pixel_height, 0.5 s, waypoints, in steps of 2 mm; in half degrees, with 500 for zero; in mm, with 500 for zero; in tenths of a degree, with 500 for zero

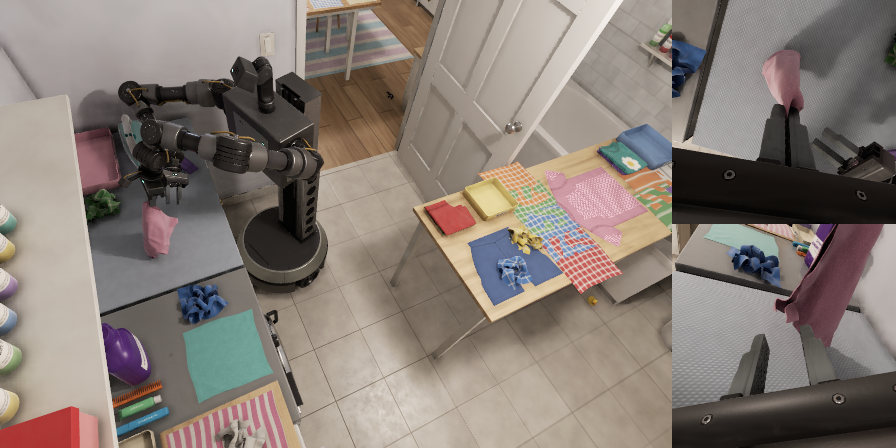R -532 1260 921, 16 30 -94, -79 -54 -31, 32. L -531 1094 791, -22 96 -14, -54 0 84, 2. Base. Camera 2238, 8 83 56, 100 -9 0

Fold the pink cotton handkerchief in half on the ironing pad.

R172201488499499501494 L151201571500499500501 B500500500
